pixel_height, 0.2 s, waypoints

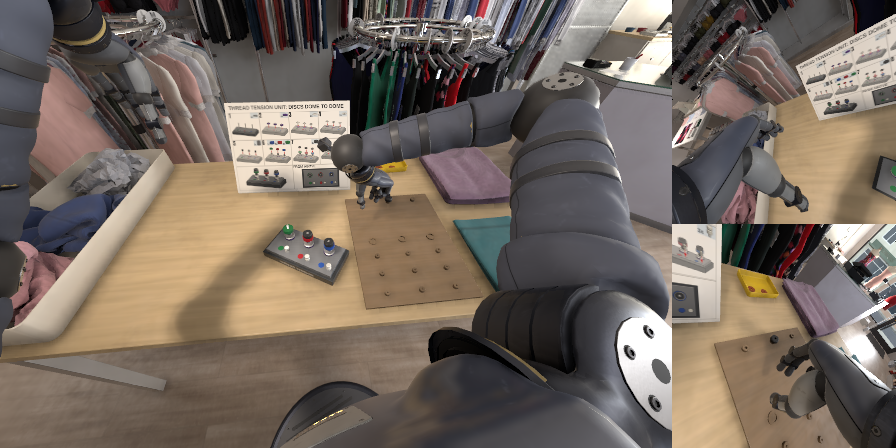R 93 431 482, 0 100 -1, 74 1 67, 33, tips 15 23 125, 24 71 126, 6 71 125, -10 41 66, -21 40 59. L -305 168 391, 0 100 0, 47 0 -88, 96, tips 15 12 123, 21 -106 124, 4 -106 125, -13 -107 122, -28 -104 102. Base. Camera 546, 0 74 67, 100 0 0

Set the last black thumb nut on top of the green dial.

R371197111501482500501t500500500i499501500m500500500r500500499l500500500 L159121378 B500500500
